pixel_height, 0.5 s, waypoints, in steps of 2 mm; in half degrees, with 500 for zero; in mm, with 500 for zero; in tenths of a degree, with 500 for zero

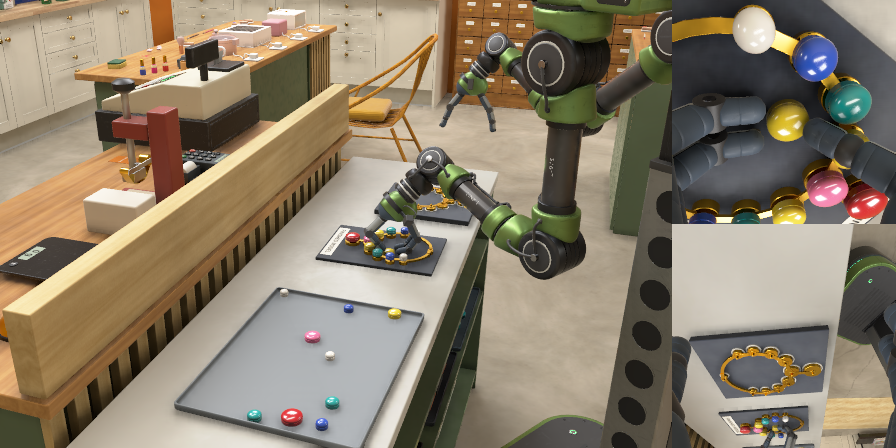R 391 616 2105, -8 97 -25, 95 0 -32, 126, tips 0 -75 146, 12 74 147, -12 74 147. L 128 774 1570, -14 99 -2, -98 -14 -15, 23, tips 0 20 130, 12 -19 131, -12 -19 131. Base. Camera 1608, 0 41 91, 100 0 0

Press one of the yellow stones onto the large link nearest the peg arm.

R467124496 L394250417500511500501t500500500i500501500m500500500 B500500500
